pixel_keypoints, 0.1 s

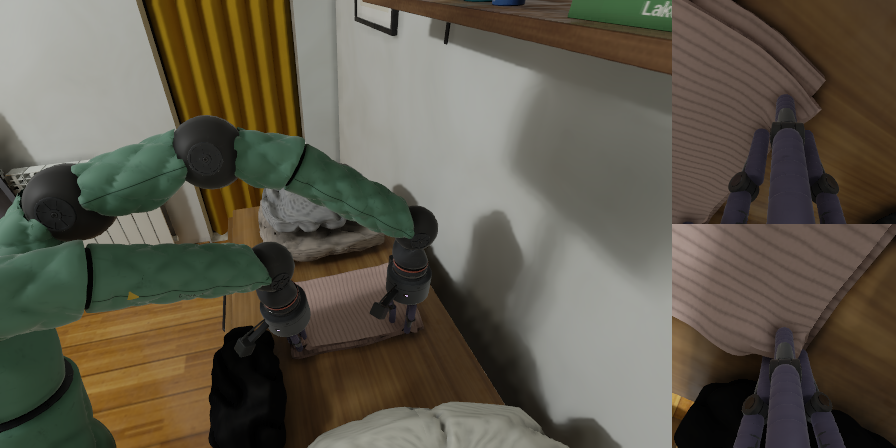R -78 236 712, 10 70 71, 97 10 -24, 16. L 143 203 744, 3 81 59, 97 13 -22, 30. Camera 645, -3 -81 -59

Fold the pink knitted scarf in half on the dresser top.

R449624501447667505475674496 L570581499582645496549635503
